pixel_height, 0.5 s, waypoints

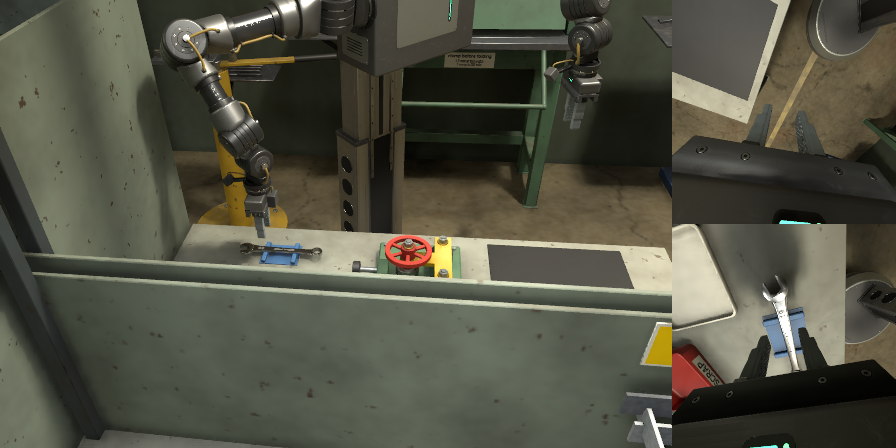R -228 929 1232, 0 100 0, 15 0 99, 40. L 552 690 1312, 0 100 0, -6 0 100, 33. Camera 1019, -2 60 80, 100 4 0

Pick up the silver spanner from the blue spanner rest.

R273243036500499500500 L571119329
